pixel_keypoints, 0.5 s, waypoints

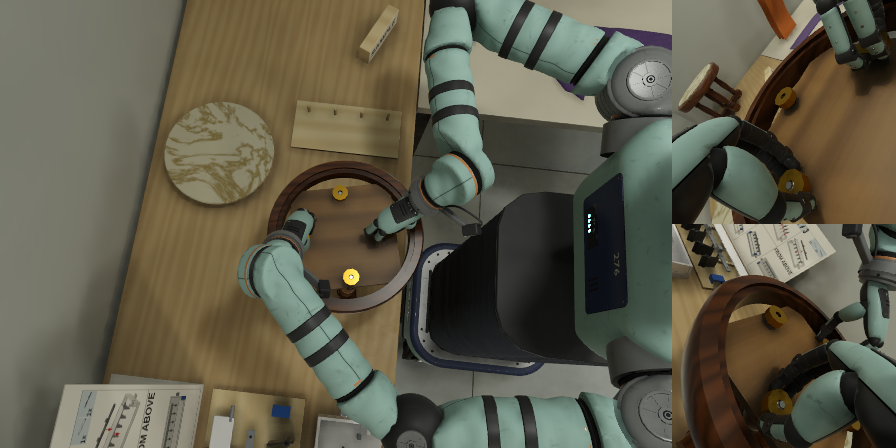R 97 14 882, -2 26 97, -94 31 -10, 20, tips 12 24 104, 20 55 105, 5 59 105. L -58 24 877, -1 25 97, -23 94 -25, 22, tips 16 -19 105, 20 -53 105, 5 -55 106. Base. Camera 1841, 2 -25 -97

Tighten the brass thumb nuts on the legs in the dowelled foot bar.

R563490496560514496546519498t504515496i498492498m500490497 L463484504464521506469502501t497495499i500502500m500501500 B500500500
